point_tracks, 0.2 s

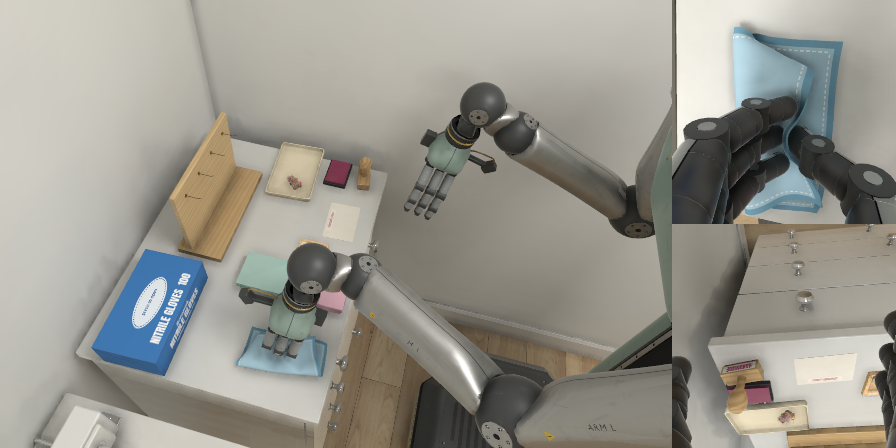R 189 -88 1044, -28 51 82, -26 78 -57, 126, tips 0 -75 145, 23 74 147, 0 74 147, -23 74 147. L -101 218 912, -28 65 71, 20 -68 70, 0, tips 0 10 146, 23 -1 146, 0 -7 148, -23 -2 146. Camera 1714, 4 -59 -81
0: (450.9, 145.5, 0.946)
1: (429.4, 157.2, 1.086)
2: (418.7, 207.6, 1.002)
3: (0.000, -0.075, 0.145)
4: (0.023, 0.074, 0.147)
5: (0.000, 0.074, 0.147)
6: (-0.023, 0.074, 0.147)
10: (294.6, 306.5, 0.827)
11: (281.8, 336.1, 0.919)
12: (278.8, 345.3, 0.905)
13: (0.000, 0.010, 0.146)
14: (0.023, -0.001, 0.146)
15: (0.000, -0.007, 0.148)
16: (-0.023, -0.002, 0.146)

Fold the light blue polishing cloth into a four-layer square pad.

0: (450.8, 145.6, 0.946)
1: (429.3, 157.2, 1.086)
2: (418.6, 207.6, 1.003)
10: (296.6, 309.7, 0.820)
11: (280.3, 336.0, 0.914)
12: (277.3, 345.4, 0.900)
13: (0.000, 0.005, 0.144)
15: (0.000, -0.001, 0.146)
